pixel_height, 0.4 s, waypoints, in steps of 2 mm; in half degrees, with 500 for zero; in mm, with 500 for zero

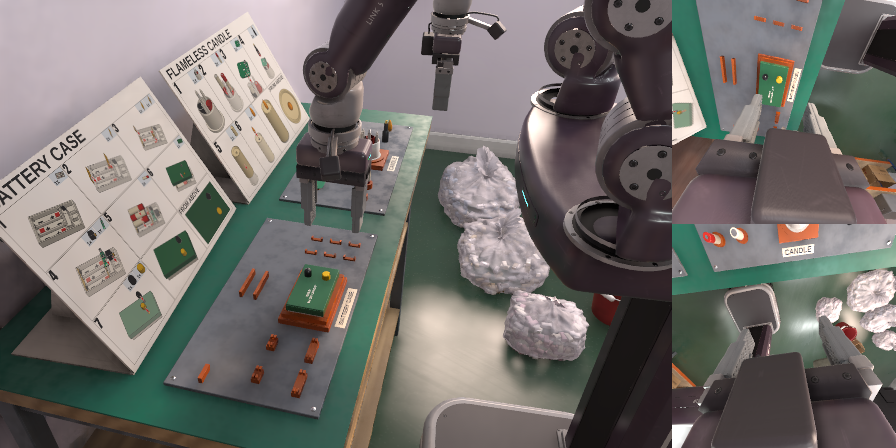R 209 419 1043, 0 100 0, 18 0 98, 94. L -2 460 670, -1 100 0, 97 1 -24, 60. Camera 1418, 0 58 82, 100 0 0

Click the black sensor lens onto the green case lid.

R440093499500500500500 L334216480500500499500
